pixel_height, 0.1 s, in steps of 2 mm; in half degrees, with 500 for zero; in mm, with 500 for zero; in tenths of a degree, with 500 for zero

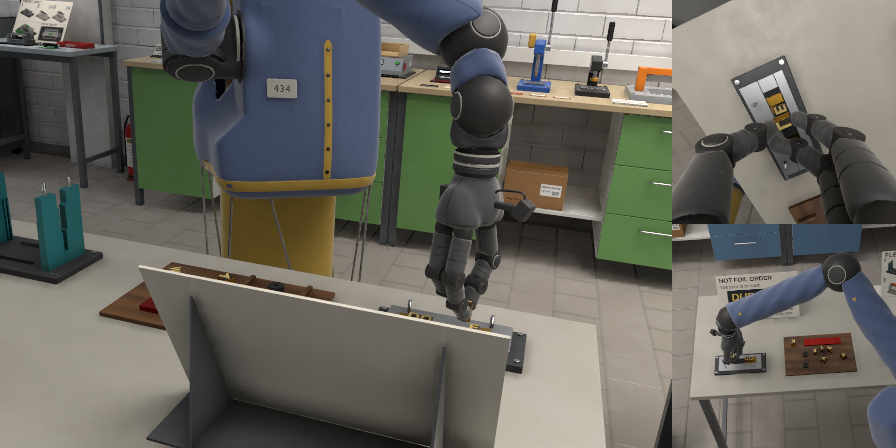R 193 405 823, 0 100 -8, -71 -6 -70, 2, tips 0 -20 176, 15 17 180, -15 -7 164. Base. Camera 1358, 2 35 94, 100 -4 0

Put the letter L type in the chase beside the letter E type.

R457301473498501493498t500505498i500496499m500499500 B500500500
